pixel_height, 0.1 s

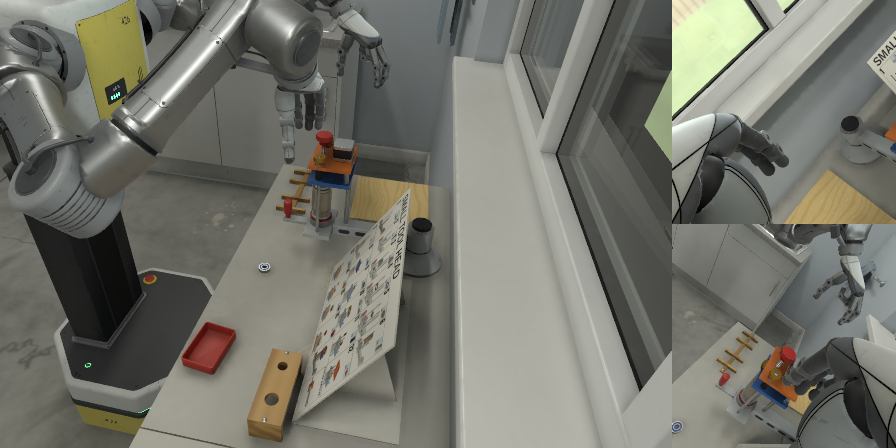R -49 392 743, -1 100 0, 19 0 98, 104, tips 9 -10 133, 25 112 135, 6 113 135, -11 113 131. L 80 436 1165, 0 100 1, -89 0 46, 91, tips 10 2 134, 26 -104 136, 6 -106 135, -11 -43 72. Base. Camera 816, 3 61 79, 100 -5 0

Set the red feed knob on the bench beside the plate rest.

R294137424t500500500i500500500m500500500r500500500 L353080381500515500483t502490500i500510499m500510500r500500500 B500500500
